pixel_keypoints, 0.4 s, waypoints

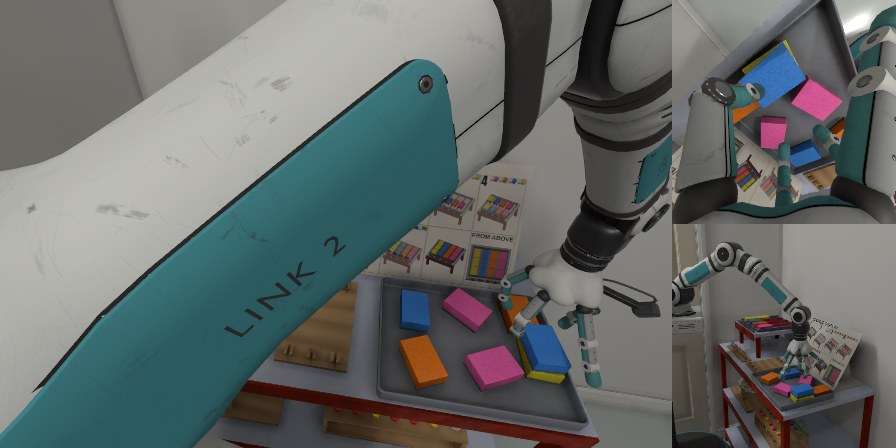R 356 168 577, -6 78 62, -99 -11 5, 80, tips 0 -48 147, 111 -36 131, 28 39 146, -28 39 147, -113 -36 129. Base. Camera 596, 5 -78 -62

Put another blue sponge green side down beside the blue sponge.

R745600525741670521682660522t500500500i503499497m500500500r499500500l499500499 B500500500
